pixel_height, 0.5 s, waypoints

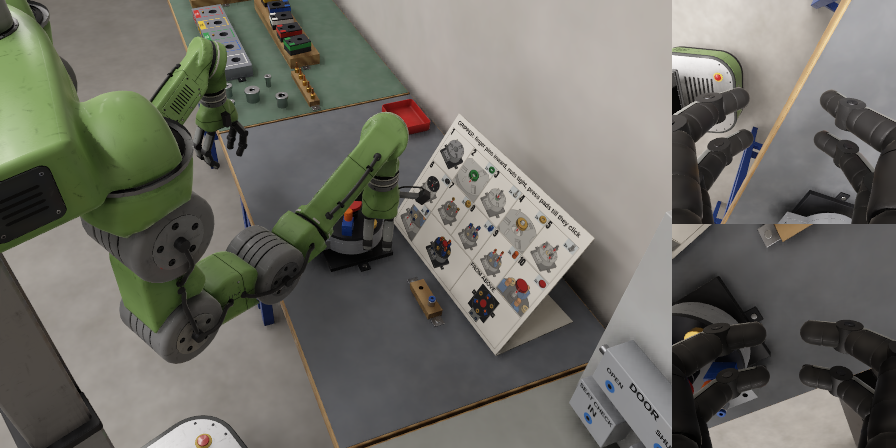R 79 868 846, 0 100 0, -11 0 -99, 22, tips 18 -19 131, 18 19 131, -18 19 131, -18 -19 131. L -276 888 1151, 0 100 0, 71 0 70, 52, tips 19 34 146, 18 -34 147, -18 -33 146, -18 34 147. Base. Camera 1012, 0 70 72, 100 1 0

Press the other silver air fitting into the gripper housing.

R420276099500491500501t501500500i500501500m500500500r500501500 L222153124500500500501i500500500m500500500r500500500 B500500500
